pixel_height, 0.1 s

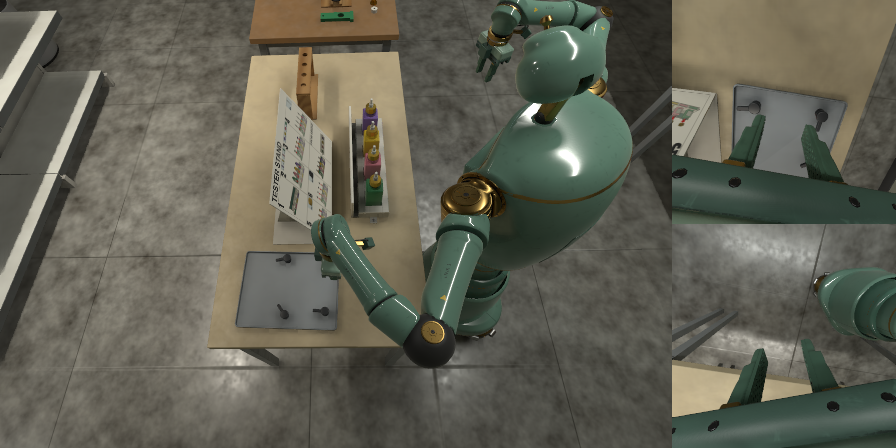R 463 848 982, 0 100 0, 41 0 -91, 40. L -32 910 332, 0 100 0, -10 0 -99, 43. Base. Camera 1071, -3 89 45, 100 3 0

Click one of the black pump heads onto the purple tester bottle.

R483072223500500500500 L330283139500498500500 B500500500
